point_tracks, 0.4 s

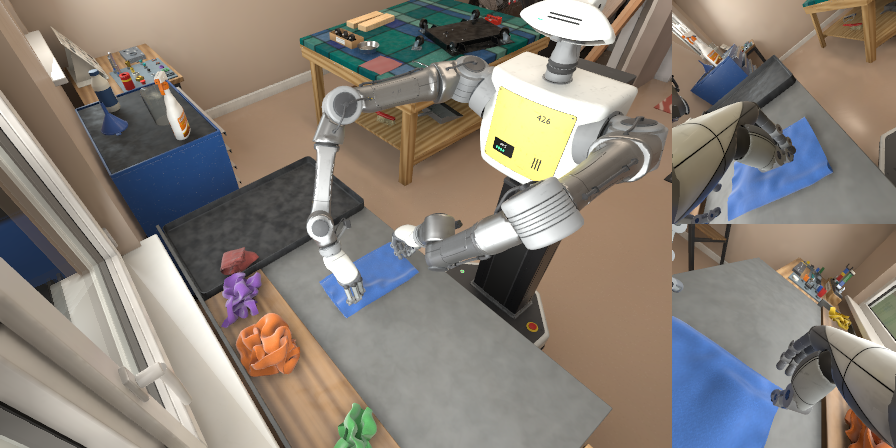R 45 200 1170, 7 69 72, 56 57 -61, 31, tips 15 27 134, 25 74 136, 6 74 135, -11 75 132. L 224 91 1214, 7 69 72, 61 54 -58, 0, tips 18 -50 134, 26 -57 136, 6 -52 134, -12 -55 131. Base. Camera 1061, -7 -69 -72
0: (348.1, 265.0, 1.084)
1: (345.1, 284.1, 1.185)
2: (355.0, 295.5, 1.154)
3: (0.015, 0.027, 0.134)
4: (0.025, 0.074, 0.136)
5: (0.006, 0.074, 0.135)
6: (-0.011, 0.075, 0.132)
10: (409.7, 225.6, 1.128)
11: (409.3, 254.0, 1.208)
12: (404.7, 250.3, 1.220)
13: (0.018, -0.050, 0.134)
14: (0.026, -0.057, 0.136)
15: (0.006, -0.052, 0.134)
16: (-0.012, -0.055, 0.131)
base: (0.000, 0.000, 0.000)

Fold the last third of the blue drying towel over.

0: (348.1, 265.0, 1.084)
1: (345.1, 284.1, 1.185)
2: (355.1, 295.5, 1.154)
10: (411.5, 229.0, 1.138)
11: (413.3, 258.8, 1.213)
12: (404.2, 251.4, 1.236)
13: (0.015, -0.029, 0.134)
14: (0.026, -0.071, 0.136)
15: (0.007, -0.075, 0.137)
16: (-0.012, -0.069, 0.131)
